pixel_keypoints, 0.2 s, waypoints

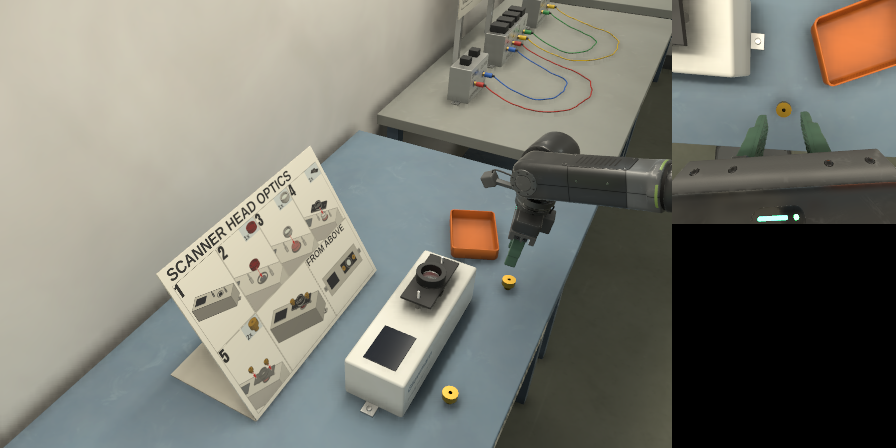R 343 54 1163, -9 74 67, 36 -61 71, 40. Base. Camera 1666, -3 -79 -62

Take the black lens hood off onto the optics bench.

R694447447653530452673496464
